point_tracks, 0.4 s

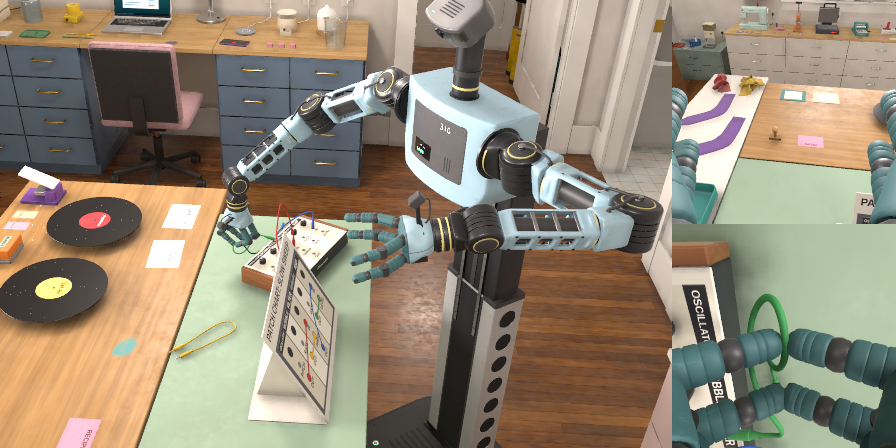R -290 64 2264, -2 84 54, -88 -27 39, 1, tips 19 -8 110, 19 9 110, -19 5 109, -19 -5 110. L 34 39 1310, -99 14 2, -6 -55 84, 112, tips 19 66 131, 19 -66 131, -19 -66 131, -19 66 131. Base. Camera 1374, 2 -84 -54
0: (236.5, 210.3, 2.199)
1: (241.3, 245.2, 2.260)
2: (235.6, 243.2, 2.268)
3: (0.019, -0.008, 0.110)
4: (0.019, 0.009, 0.110)
5: (-0.019, 0.005, 0.109)
6: (-0.019, -0.005, 0.110)
10: (423.3, 236.1, 1.308)
11: (351.9, 224.8, 1.365)
12: (357.9, 268.2, 1.255)
13: (0.019, 0.066, 0.131)
14: (0.019, -0.066, 0.131)
15: (-0.019, -0.066, 0.131)
16: (-0.019, 0.066, 0.131)
base: (0.000, 0.000, 0.000)

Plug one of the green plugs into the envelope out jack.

0: (227.2, 207.6, 2.177)
1: (232.1, 242.9, 2.238)
2: (226.6, 241.0, 2.246)
3: (0.019, -0.001, 0.105)
4: (0.019, -0.001, 0.103)
5: (-0.019, -0.003, 0.103)
6: (-0.019, 0.003, 0.103)
10: (423.3, 236.2, 1.308)
11: (351.9, 224.8, 1.365)
12: (357.9, 268.2, 1.255)
